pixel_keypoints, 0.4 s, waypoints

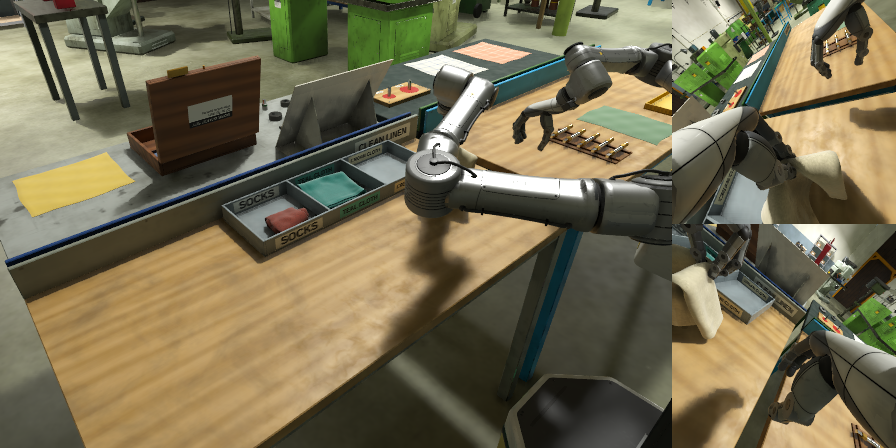R 562 -237 1381, 0 81 59, -66 -44 61, 50, tips 13 18 134, 25 84 135, 7 84 136, -11 85 132. L 324 -214 1314, 2 83 55, -31 53 -79, 3, tips 16 -35 135, 25 -54 136, 7 -56 136, -12 -51 131. Base. Camera 755, -1 -82 -58

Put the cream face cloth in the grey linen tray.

R702318500t500500500m500499500r500500500 L616319503612384504611380500t504470488i495517492m498509495r500500500 B500500500
